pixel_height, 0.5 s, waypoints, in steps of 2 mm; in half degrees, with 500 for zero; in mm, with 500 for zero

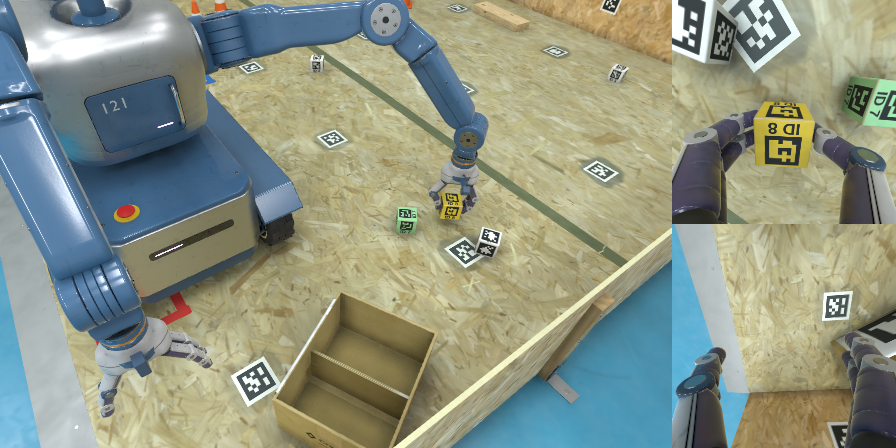R -265 651 288, 0 100 0, 82 0 57, 126, tips 0 -75 146, 12 74 147, -12 74 147. L 320 808 847, 0 100 0, -100 0 7, 46, tips 0 31 145, 12 -32 146, -12 -32 146. Camera 881, 1 72 69, 100 -1 0

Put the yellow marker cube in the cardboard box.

R156380115 L448198078500507500485t500470488i500526493m500525492
